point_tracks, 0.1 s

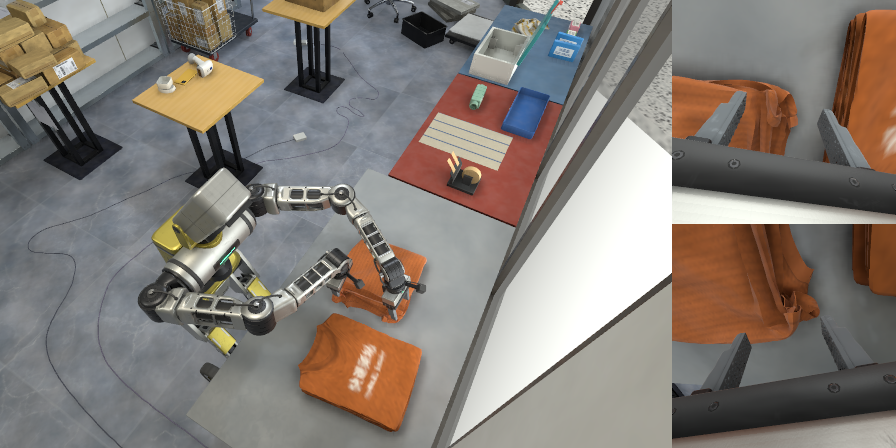R 20 207 1450, 8 45 89, -42 82 -38, 75. L 218 281 1404, 22 68 70, -54 68 -49, 77. Base. Camera 1391, 1 -60 -80
0: (338.1, 269.8, 1.344)
1: (346.2, 270.1, 1.468)
2: (334.9, 293.9, 1.432)
10: (394.7, 285.3, 1.320)
11: (392.3, 316.9, 1.380)
12: (405.7, 294.7, 1.427)
base: (0.000, 0.000, 0.000)

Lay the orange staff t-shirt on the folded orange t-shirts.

0: (339.3, 268.4, 1.352)
1: (347.6, 268.4, 1.477)
2: (336.1, 292.0, 1.442)
10: (395.6, 284.2, 1.328)
11: (393.1, 315.5, 1.389)
12: (406.6, 293.5, 1.436)
